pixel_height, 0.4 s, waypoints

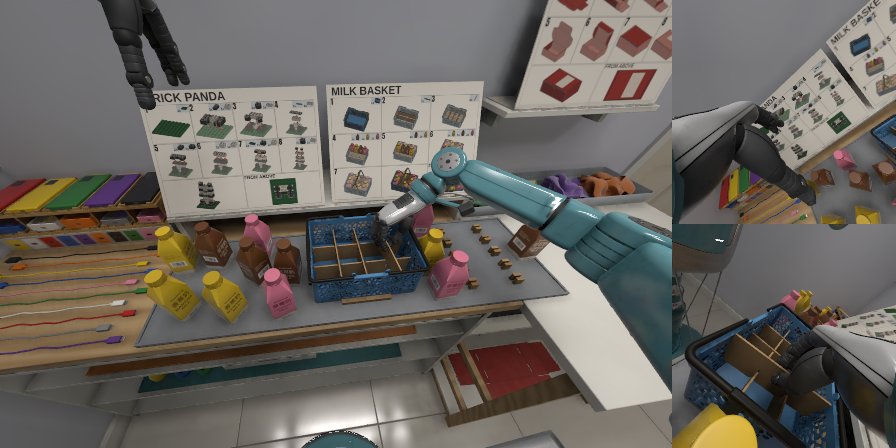R 123 419 361, -11 98 -14, -97 -14 -21, 0, tips 16 40 123, 23 52 125, 5 52 125. L -225 73 338, 0 100 0, 18 0 -98, 96, tips 15 12 123, 21 -106 124, 4 -106 125. Camera 514, 0 69 72, 100 0 0

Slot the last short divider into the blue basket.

R385244095500500500501t502524489i497480489m500491494 L163084442
